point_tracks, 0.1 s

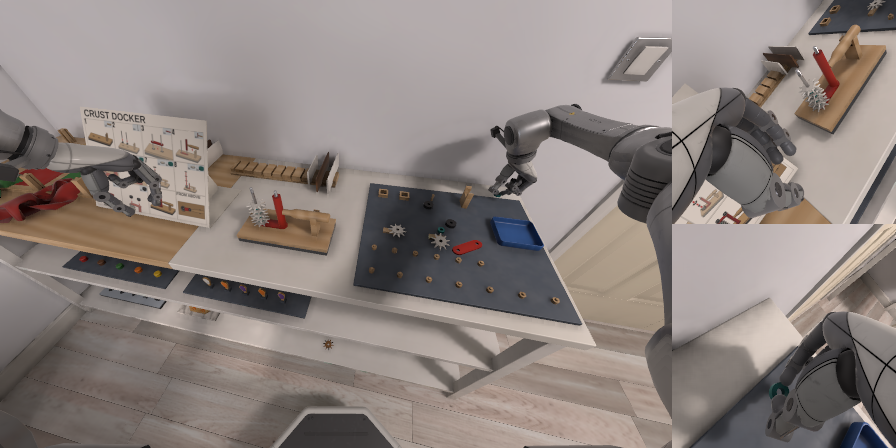R 529 -96 780, -23 69 68, 96 8 25, 4, tips 17 36 122, 19 64 123, 7 48 68, -11 47 60. L -405 -42 497, 0 70 72, -63 56 -54, 30, tips 15 -28 135, 26 -74 136, 7 -74 135, -11 -44 71. Base. Head 0 46. Camera 531, 0 -70 -72
0: (526.5, 161.3, 0.698)
1: (494.8, 193.0, 0.777)
2: (500.7, 193.8, 0.783)
3: (0.017, 0.036, 0.122)
4: (0.019, 0.064, 0.123)
5: (0.007, 0.048, 0.068)
6: (-0.011, 0.047, 0.060)
10: (98.4, 149.8, 0.410)
11: (126.4, 209.2, 0.483)
12: (152.1, 196.7, 0.510)
13: (0.015, -0.028, 0.135)
14: (0.026, -0.074, 0.136)
15: (0.007, -0.074, 0.135)
16: (-0.011, -0.044, 0.071)
base: (0.000, 0.000, 0.000)
head: (0.002, 0.797)

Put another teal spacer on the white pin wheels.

0: (532.0, 155.7, 0.677)
1: (499.4, 188.9, 0.756)
2: (504.4, 189.6, 0.762)
3: (0.018, 0.043, 0.120)
4: (0.020, 0.059, 0.121)
10: (98.4, 149.8, 0.410)
11: (126.5, 209.1, 0.483)
12: (152.1, 196.7, 0.510)
head: (0.003, 0.797)
